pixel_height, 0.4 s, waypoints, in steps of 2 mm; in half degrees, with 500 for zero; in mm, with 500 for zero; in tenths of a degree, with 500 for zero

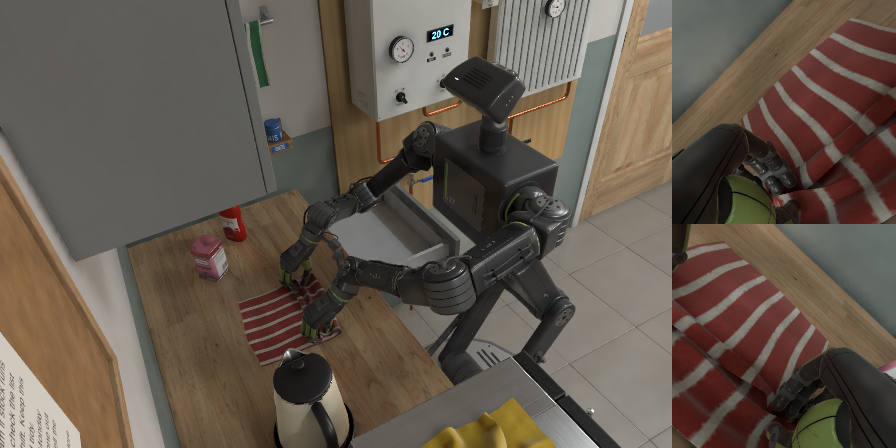R -207 1077 1077, -1 100 -1, -87 -1 -50, 11, tips 16 37 123, 20 62 124, 4 64 124, -13 62 122, -27 64 109. L -141 1076 898, -1 100 -1, 96 2 28, 12, tips 16 -36 123, 21 -62 124, 4 -64 124, -13 -60 122, -28 -62 109. Base. Camera 2002, -6 62 78, 100 9 0

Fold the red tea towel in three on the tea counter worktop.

R299284461501500499505t500496501i500502502m500501501r500498500l500498500 L321330461500500499505t500504501i500499500m500500501r500501500l500501500 B500500500
